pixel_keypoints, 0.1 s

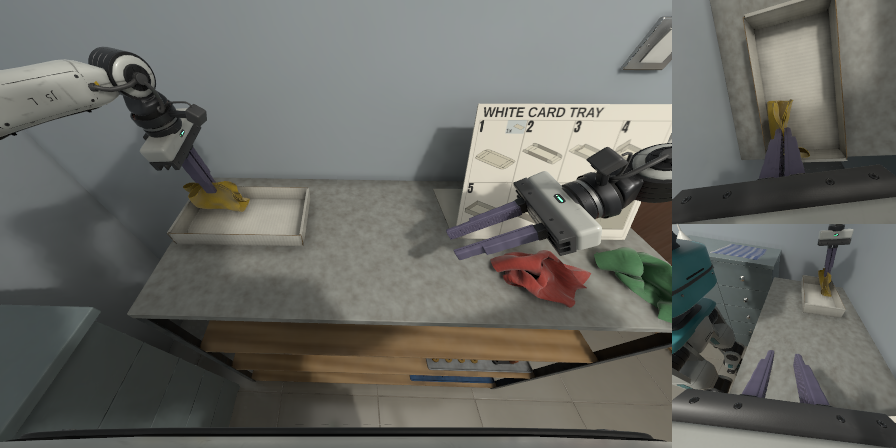R 228 35 429, -79 39 47, 3 -75 67, 36. L -312 -93 572, 5 53 84, -1 85 -53, 3. Base. Head 0 49. Camera 1353, 0 -66 -75

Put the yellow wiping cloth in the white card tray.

R697487500 L345388500373450502376442496 B500500500 E501500
